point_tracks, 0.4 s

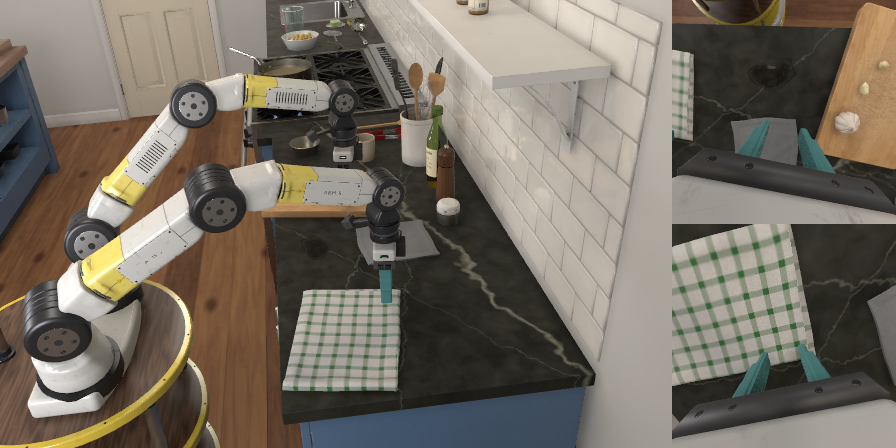R 116 150 1475, 7 85 52, 9 -52 85, 49. L 31 -81 1691, 7 85 52, 11 -52 85, 49. Camera 939, -7 -85 -51
0: (384.0, 244.8, 1.413)
1: (385.5, 298.1, 1.445)
2: (386.1, 279.7, 1.504)
10: (344.0, 150.3, 1.629)
11: (348.2, 185.7, 1.720)
12: (345.8, 198.5, 1.661)

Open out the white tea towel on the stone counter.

0: (384.1, 253.8, 1.424)
1: (385.6, 305.0, 1.461)
2: (386.1, 289.2, 1.511)
10: (344.1, 150.3, 1.629)
11: (348.3, 185.8, 1.720)
12: (345.9, 198.5, 1.662)
